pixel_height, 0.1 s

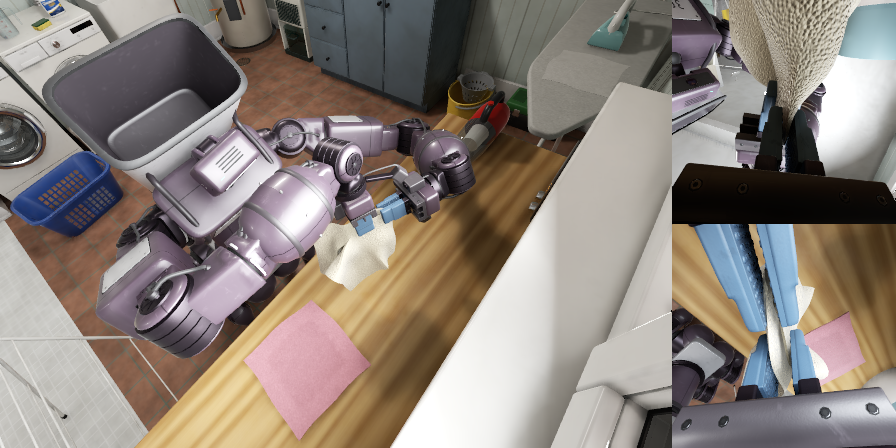R -6 578 389, 20 97 -14, 38 -21 -90, 16. L 44 569 411, -90 13 -42, 39 -19 -90, 8. Camera 820, -9 82 56, 99 11 0

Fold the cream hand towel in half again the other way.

R358225240500500501499 L385211251500500500498
